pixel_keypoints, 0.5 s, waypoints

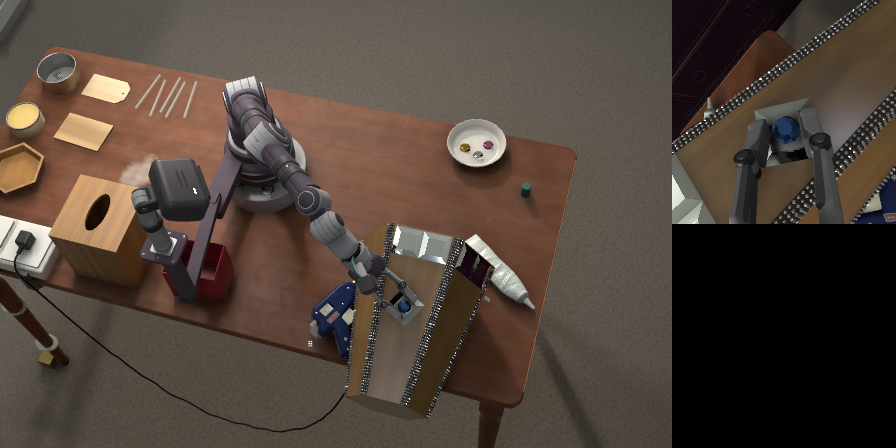R 103 125 1474, 61 63 47, -69 72 -7, 24. Camera 1523, -9 -51 -86

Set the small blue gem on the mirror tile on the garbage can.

R505525480569568482534622481
